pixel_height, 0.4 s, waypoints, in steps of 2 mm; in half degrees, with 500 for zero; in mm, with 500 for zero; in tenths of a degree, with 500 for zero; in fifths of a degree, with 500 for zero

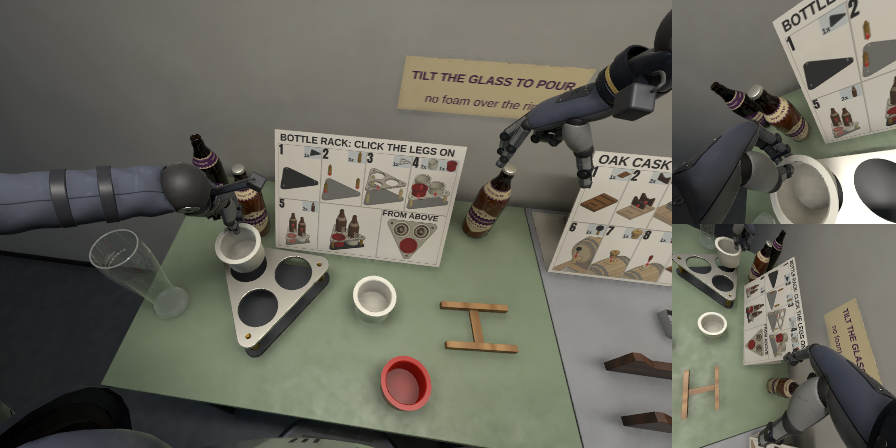R 318 363 365, 23 96 -15, -68 27 68, 96, tips 15 -12 123, 23 106 124, 6 106 125, -10 41 66, -21 39 60. L -213 570 399, 8 99 -15, 19 -16 -97, 0, tips 15 -42 123, 24 -55 125, 5 -54 125, -10 -42 56, -22 -41 51. Base. Head 9 54. Camera 1598, 0 81 58, 100 0 0

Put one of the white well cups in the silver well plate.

R540168618t500500500i500501499m500500500r500500500l500500500 L236228512500500500500t503474487i497512495m501514492r500501500l500500500 B500500500
